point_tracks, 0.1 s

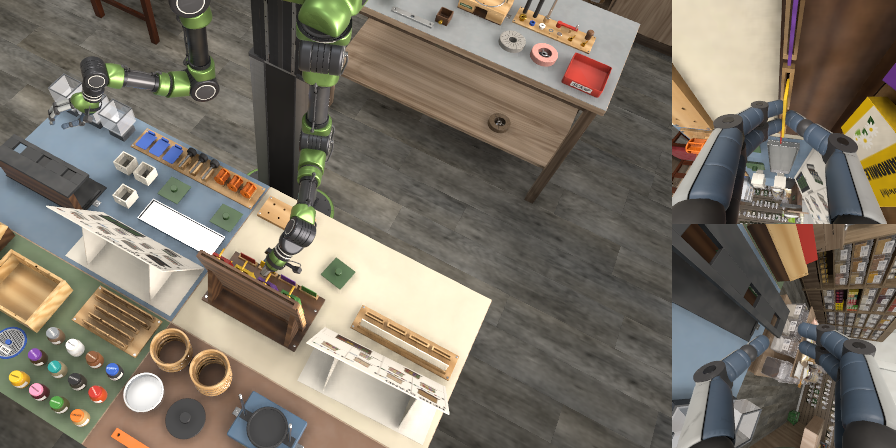R -895 -330 1880, -84 49 23, -40 -28 -87, 32, tips 0 -25 145, 12 23 146, -12 24 147. L -221 133 1891, -36 25 90, -50 77 -41, 0, tips 0 8 144, 12 -7 146, -12 -6 146. Base. Camera 2602, 8 -49 -87
0: (86.1, 101.0, 1.852)
1: (64.9, 124.5, 1.902)
2: (51.9, 117.6, 1.857)
3: (0.000, -0.025, 0.145)
4: (0.012, 0.023, 0.146)
5: (-0.012, 0.024, 0.147)
10: (276.9, 256.7, 1.783)
11: (265.3, 266.3, 1.887)
12: (268.7, 261.4, 1.895)
13: (0.000, 0.008, 0.144)
14: (0.012, -0.007, 0.146)
15: (-0.012, -0.006, 0.146)
base: (0.000, 0.000, 0.000)

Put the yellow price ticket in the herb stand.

3: (0.000, -0.025, 0.146)
10: (277.3, 257.5, 1.785)
11: (265.7, 266.5, 1.889)
12: (269.2, 261.6, 1.897)
13: (0.000, -0.001, 0.140)
14: (0.012, 0.002, 0.142)
15: (-0.012, 0.003, 0.142)
